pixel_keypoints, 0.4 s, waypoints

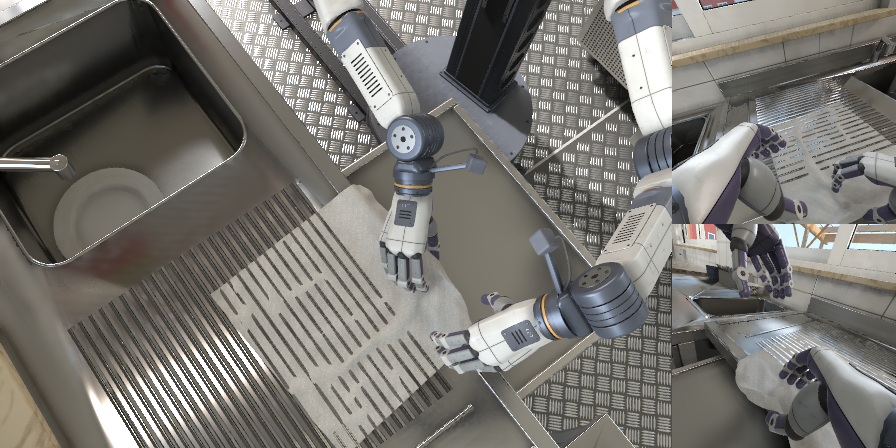R 149 75 1198, 30 66 69, -42 74 -53, 48, tips 15 16 124, 21 78 125, 4 78 125, -13 78 121, -27 80 109. L 182 137 1045, -30 -2 95, 78 -58 23, 78, tips 15 0 124, 21 -93 125, 4 -93 125, -13 -93 121, -27 -93 108. Camera 2056, 2 -34 -94

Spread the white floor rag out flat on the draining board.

R584442480598505483581551476t500500500i500500500m500500500r500500500l500500500 L670662500652609500599675499t500500500i500500500m499500501r500500500l500498499
